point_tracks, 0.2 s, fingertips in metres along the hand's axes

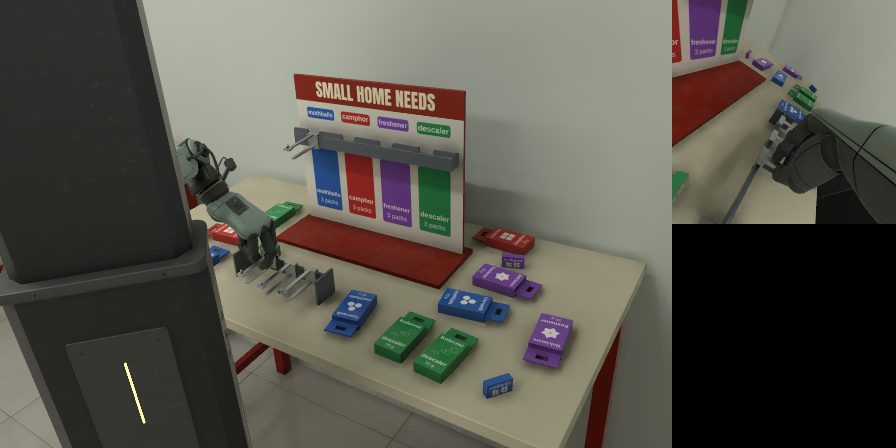R -162 75 1341, 14 84 53, 81 21 -54, 3, tips 20 43 149, 31 65 151, 8 66 150, -13 52 68. Base. Camera 1522, -9 -88 -47
0: (248.8, 210.8, 1.277)
1: (256.6, 256.2, 1.347)
2: (264.5, 258.8, 1.334)
3 thumb: (0.020, 0.043, 0.149)
4 index: (0.031, 0.065, 0.151)
5 middle: (0.008, 0.066, 0.150)
6 ring: (-0.013, 0.052, 0.068)
base: (0.000, 0.000, 0.000)

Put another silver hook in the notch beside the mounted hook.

0: (248.4, 208.2, 1.275)
1: (256.7, 254.1, 1.343)
2: (263.6, 256.3, 1.333)
3 thumb: (0.021, 0.056, 0.145)
4 index: (0.029, 0.058, 0.148)
5 middle: (0.008, 0.061, 0.148)
base: (0.000, 0.000, -0.001)
